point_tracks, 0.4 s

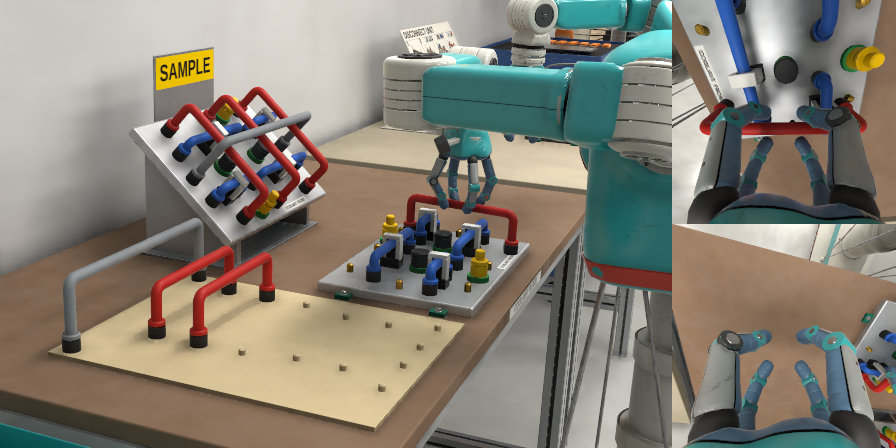R 338 -165 1795, -3 96 28, -83 13 -54, 41, tips 0 -27 123, 27 0 124, 0 27 123, -27 0 123. L 202 -36 1594, -4 96 27, -97 3 -23, 41, tips 0 27 123, 28 0 123, 0 -27 123, -27 0 123. Base. Camera 477, 3 -96 -27
0: (526.3, 66.3, 1.762)
1: (533.1, 131.2, 1.811)
2: (508.4, 133.9, 1.778)
3: (0.000, -0.027, 0.123)
4: (0.027, 0.000, 0.124)
5: (0.000, 0.027, 0.123)
6: (-0.027, 0.000, 0.123)
10: (465.6, 127.3, 1.561)
11: (442.1, 201.1, 1.587)
12: (477.9, 200.2, 1.601)
13: (0.000, 0.027, 0.123)
14: (0.028, 0.000, 0.123)
15: (0.000, -0.027, 0.123)
16: (-0.027, 0.000, 0.123)
base: (0.000, 0.000, 0.000)

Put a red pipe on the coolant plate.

0: (526.3, 66.3, 1.762)
1: (533.0, 131.2, 1.811)
2: (508.4, 133.9, 1.778)
5: (0.000, 0.028, 0.123)
6: (-0.026, 0.000, 0.123)
10: (465.5, 127.4, 1.561)
11: (448.5, 201.0, 1.589)
12: (471.5, 200.5, 1.599)
13: (0.000, 0.018, 0.122)
14: (0.016, 0.000, 0.122)
15: (0.000, -0.017, 0.121)
16: (-0.017, 0.000, 0.122)
